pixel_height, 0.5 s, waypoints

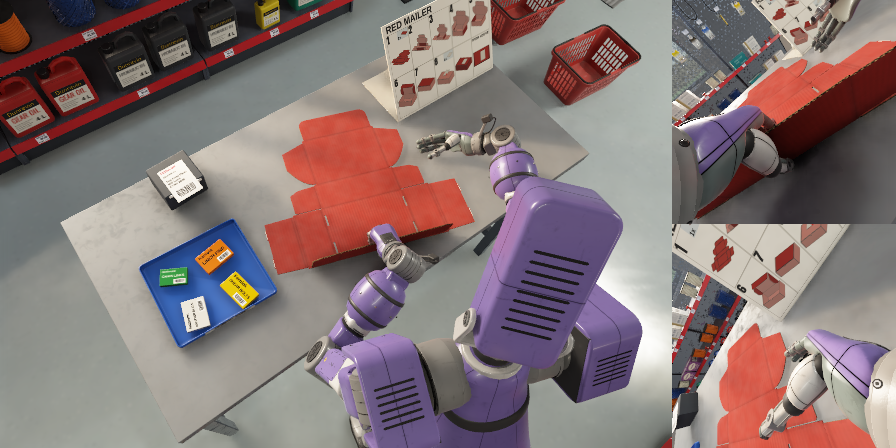R 330 1157 807, -92 26 -28, -7 60 79, 96, tips 15 -13 123, 21 106 124, 4 106 125, -12 107 121. L 200 1217 520, -3 100 9, 30 9 -95, 28, tips 15 -38 124, 21 -102 125, 4 -60 125, -12 -56 122. Base. Camera 1235, 5 90 43, 100 -6 0

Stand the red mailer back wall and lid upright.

Rt500500500i500500500m500500500r500500500 L382246018500500500472t503475489i499515503m501508496r500480500 B500500500
